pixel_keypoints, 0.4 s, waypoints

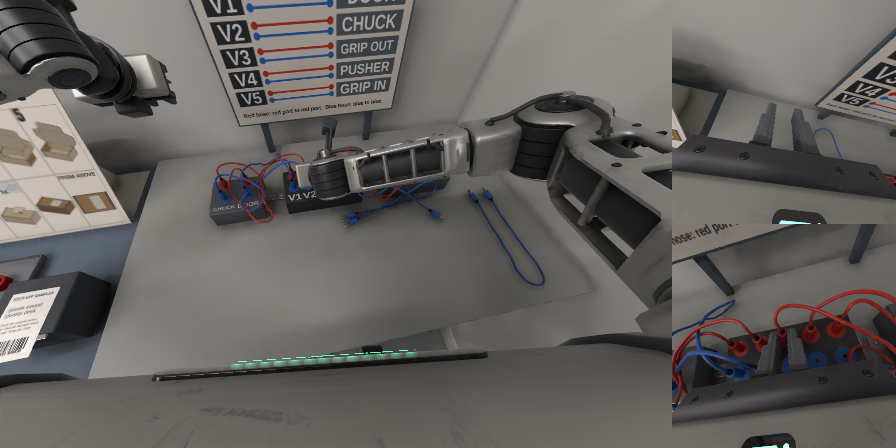R -40 -138 556, -15 -30 94, 98 -17 11, 11. L -330 -236 421, -18 -28 94, 97 -20 12, 23. Base. Head -3 57. Camera 465, 0 -54 -84

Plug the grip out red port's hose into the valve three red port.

R488429526480423523487422521 L276279502 B500500500 E500499
